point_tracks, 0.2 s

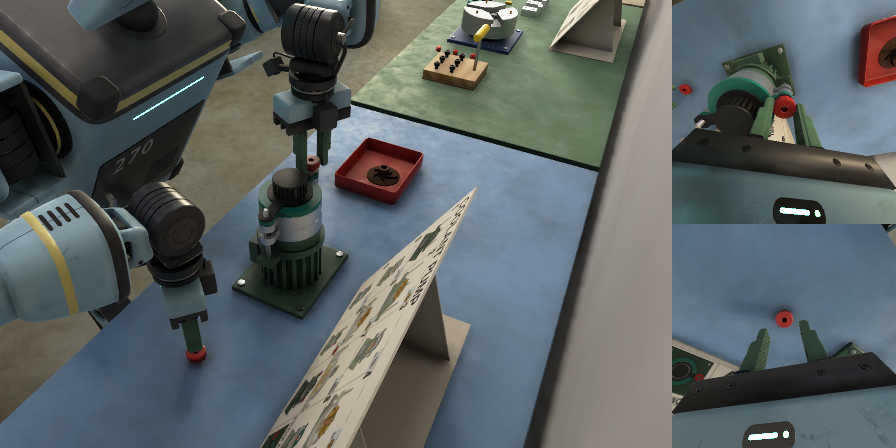R -209 153 804, -3 76 64, -37 -61 70, 42. L -39 -103 904, -4 76 64, 83 -34 45, 29. Base. Camera 707, 3 -76 -65
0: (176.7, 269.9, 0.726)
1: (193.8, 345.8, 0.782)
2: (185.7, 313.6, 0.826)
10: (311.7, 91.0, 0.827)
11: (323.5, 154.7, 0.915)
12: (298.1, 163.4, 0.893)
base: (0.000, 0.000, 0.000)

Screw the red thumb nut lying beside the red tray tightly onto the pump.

0: (176.9, 269.1, 0.727)
1: (193.9, 345.0, 0.783)
2: (185.8, 312.9, 0.826)
10: (312.1, 90.0, 0.830)
11: (316.9, 157.6, 0.908)
12: (304.5, 157.8, 0.906)
